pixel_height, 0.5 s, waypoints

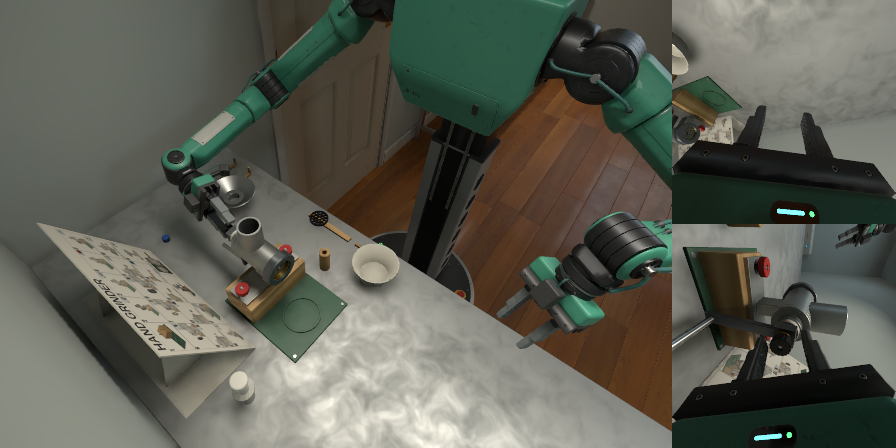R -244 700 565, 67 23 -71, 33 -94 1, 44. L 311 600 272, -42 89 -17, 32 -3 -95, 46. Base. Camera 864, 1 77 63, 100 -2 0

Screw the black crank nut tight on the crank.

R226226163451483553500 L514327263500500500500 B500500500
